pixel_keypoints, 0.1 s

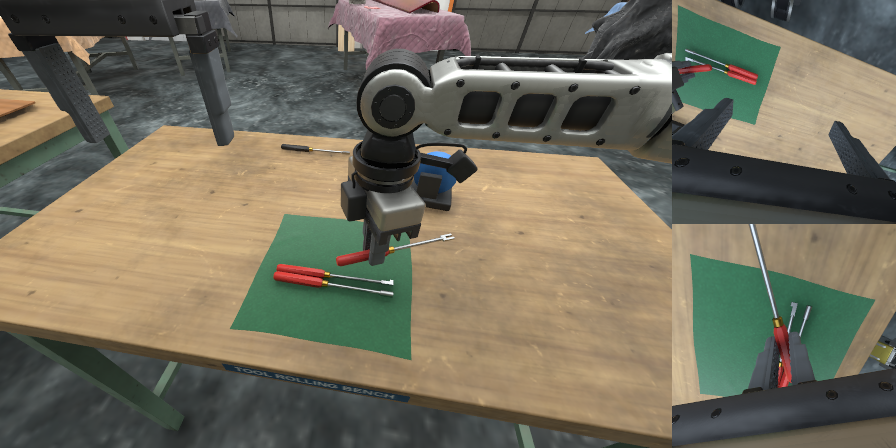R 53 37 395, 0 73 68, 27 65 -71, 13. L -162 -87 256, 0 73 68, -100 -3 3, 110. Base. Camera 1212, 0 -73 -68

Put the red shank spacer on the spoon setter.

R523432502516532491519548513 L239107503 B500500500
